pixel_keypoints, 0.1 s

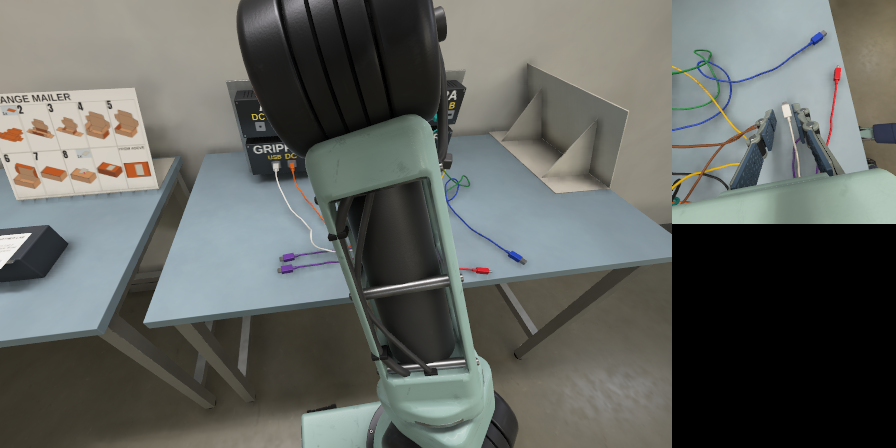R 240 -15 686, 56 48 68, 26 68 -69, 31. Base. Head -8 45. Camera 558, 0 -71 -71

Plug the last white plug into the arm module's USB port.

R580466541592493536602513538 B500500500 E500501
